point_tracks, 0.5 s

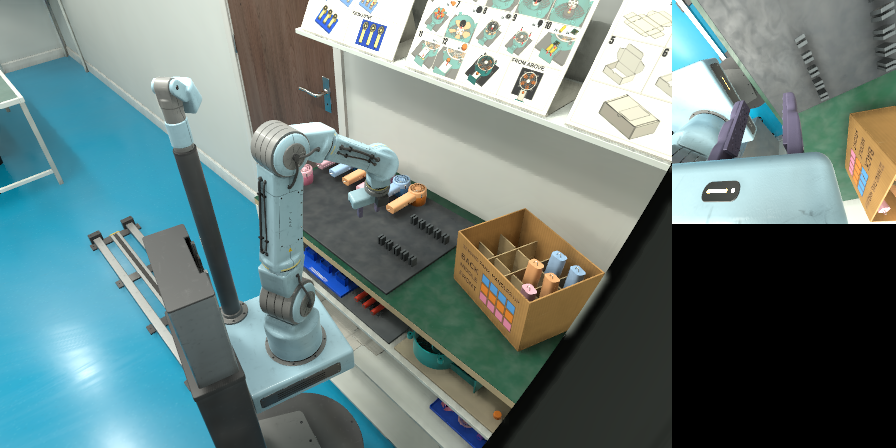R 111 -45 1461, 1 58 81, 92 -31 22, 41. Base. Camera 1085, -7 -78 -63
0: (376.7, 179.6, 1.363)
1: (364.3, 210.3, 1.454)
2: (383.8, 203.7, 1.467)
base: (0.000, 0.000, 0.000)

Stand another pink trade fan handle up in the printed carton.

0: (336.4, 161.5, 1.474)
1: (331.1, 198.6, 1.541)
2: (343.3, 187.9, 1.575)
